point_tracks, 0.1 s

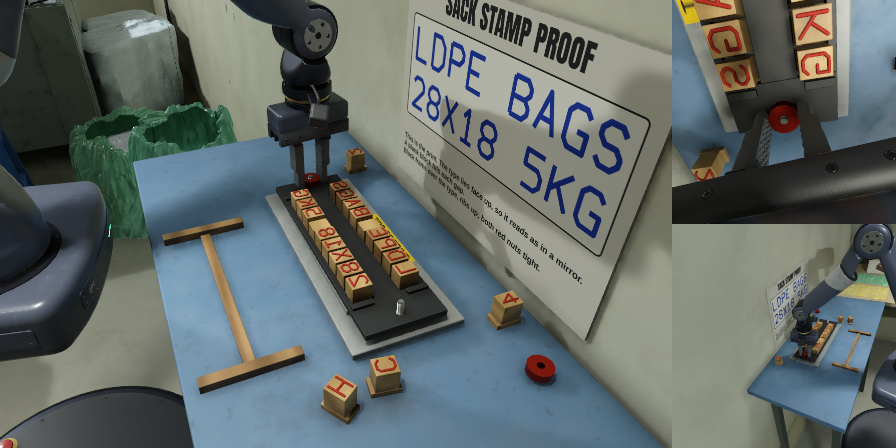R -40 -76 811, 1 81 58, -87 30 -40, 28. Camera 460, -1 -81 -59
0: (306.7, 102.1, 0.741)
1: (323.1, 170.8, 0.820)
2: (295.9, 178.8, 0.801)

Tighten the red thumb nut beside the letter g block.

0: (306.6, 101.7, 0.741)
1: (319.7, 171.8, 0.817)
2: (299.0, 177.2, 0.804)
